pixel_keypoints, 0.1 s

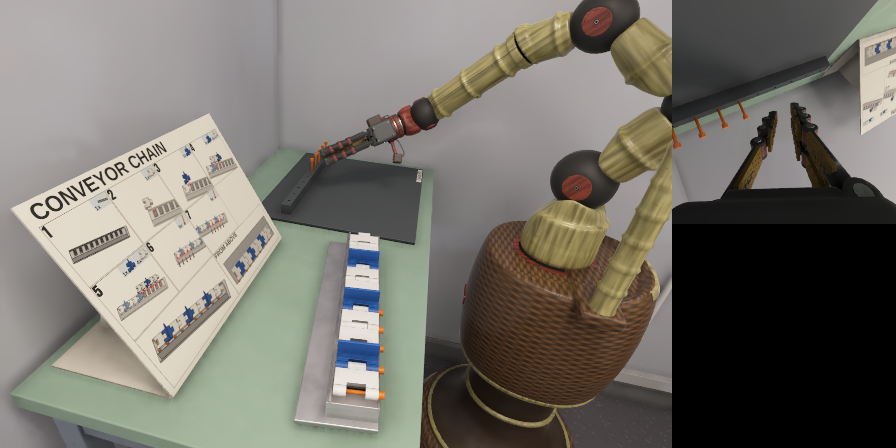R -18 -183 1054, -92 39 3, 2 13 -99, 22. Camera 485, 6 -86 -51

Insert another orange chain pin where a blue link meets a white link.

R531370520491390528490394532
